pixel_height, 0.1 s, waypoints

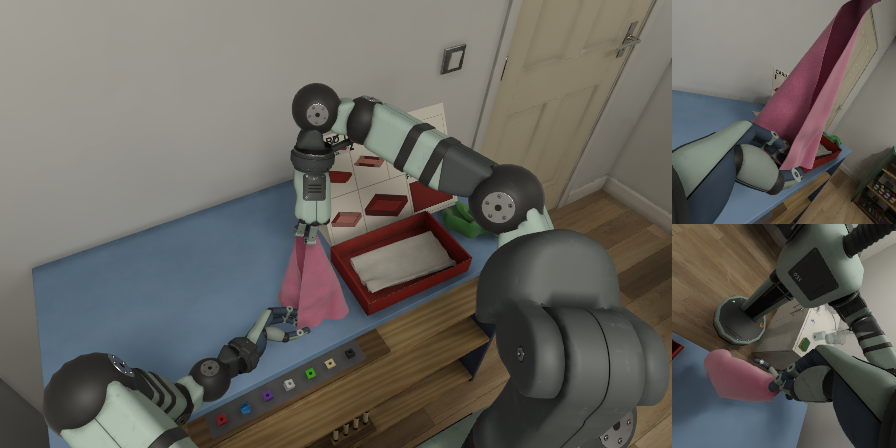R -41 531 529, -22 92 32, 12 35 -93, 0, tips 8 46 101, 17 36 103, 4 59 105, -11 46 102. L -62 750 474, 94 28 20, 21 0 -98, 15, tips 13 -25 104, 18 -52 105, 3 -53 105, -11 -50 103. Base. Camera 911, 0 71 71, 100 0 0

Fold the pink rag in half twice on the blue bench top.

R310223381t505501500i500500500m500501500r500501500 L303322161500501501490t500495500i500506500m500507500r500508499 B501500500
